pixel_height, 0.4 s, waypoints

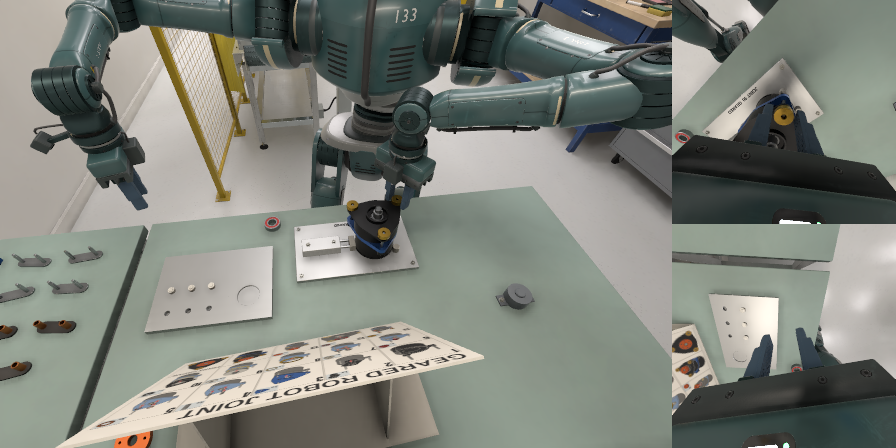R -386 413 428, -1 100 -1, -40 1 92, 33. L 131 478 481, 1 100 0, 71 0 -71, 31. Base. Camera 605, -1 76 65, 100 1 0

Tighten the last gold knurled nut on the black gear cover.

R139195192 L396198127499403500484 B500500500
